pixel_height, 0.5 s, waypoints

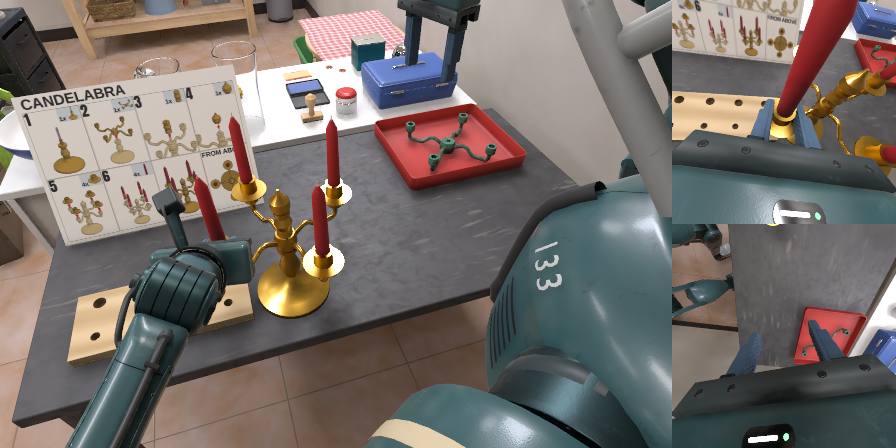R 135 282 620, 0 100 0, -60 0 80, 65. L -179 438 394, -10 57 81, 99 0 12, 27. Base. Camera 635, -2 71 70, 100 3 0

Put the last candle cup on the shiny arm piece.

R428064352 L221248190500500500473 B500500500
